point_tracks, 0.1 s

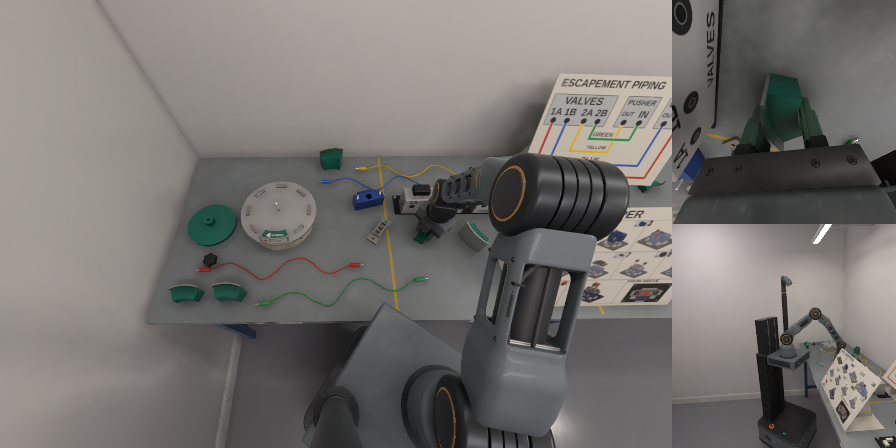R 280 21 796, 0 50 86, 57 71 -41, 35. Base. Head 35 60. Camera 734, 0 -50 -87
0: (439.6, 208.4, 0.693)
1: (419.6, 223.5, 0.808)
2: (432.5, 236.4, 0.785)
base: (0.000, 0.000, 0.000)
head: (0.612, 1.048)

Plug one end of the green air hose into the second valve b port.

0: (440.5, 213.6, 0.682)
1: (424.2, 232.3, 0.789)
2: (428.9, 237.1, 0.781)
